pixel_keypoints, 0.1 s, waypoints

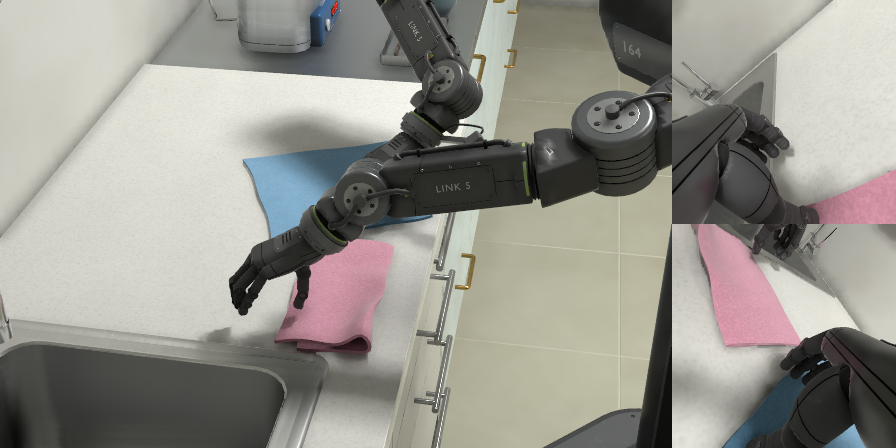R 70 -16 1618, -11 87 48, -86 16 -49, 66, tips 13 0 104, 18 79 105, 4 79 105, -10 79 102, -23 79 90. L -82 96 1420, -12 84 54, 99 6 13, 57, tips 13 -5 104, 18 -74 105, 3 -75 106, -10 -75 102, -23 -76 91. Camera 886, -2 -84 -54

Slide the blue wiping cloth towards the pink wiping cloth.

R558372501569478500523491501t498501501i500500500m500500500r500500500l500500500 L475495470501613473445606482t500498500i500502500m500503500r500502500l500503501
